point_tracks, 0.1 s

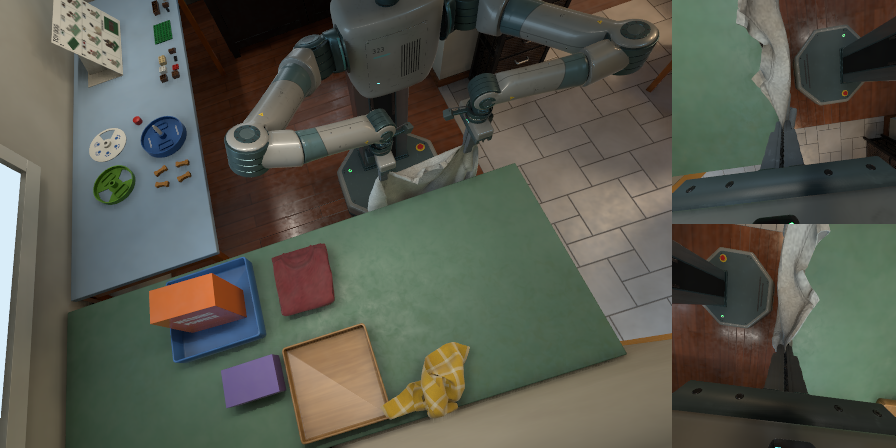R 152 -156 1195, 16 37 91, 27 87 -40, 3. L 420 -244 1187, 15 37 92, -27 -88 40, 3. Base. Camera 1244, -16 -37 -91
0: (380.4, 154.6, 1.086)
1: (380.9, 171.9, 1.200)
2: (383.2, 177.6, 1.191)
10: (472.9, 123.8, 1.077)
11: (464.5, 144.0, 1.191)
12: (467.4, 149.6, 1.182)
base: (0.000, 0.000, 0.000)

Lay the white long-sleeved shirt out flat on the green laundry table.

0: (383.6, 166.6, 1.096)
1: (384.0, 183.1, 1.210)
2: (386.0, 188.2, 1.201)
10: (475.8, 136.8, 1.086)
11: (467.3, 156.0, 1.200)
12: (469.9, 161.0, 1.192)
